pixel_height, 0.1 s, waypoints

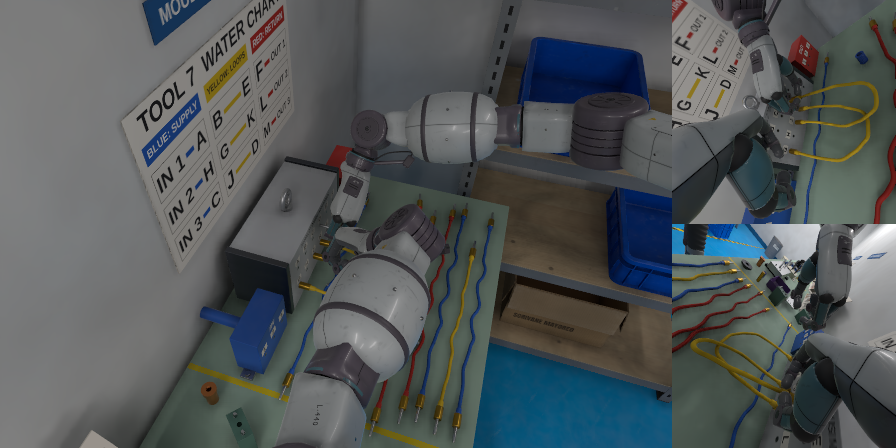R 5 861 777, -25 97 8, -33 0 -95, 1, tips 25 39 133, 28 66 135, 9 55 93. L 5 815 605, -36 91 -19, 47 0 -88, 12, tips 24 -35 133, 26 -81 136, 9 -55 93. Base. Camera 961, 0 73 68, 100 0 0

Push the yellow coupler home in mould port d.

R338232100500500500499t500507498i501495498m500499496 L339280146500500500501t500500500i500500500m500500500 B500500500
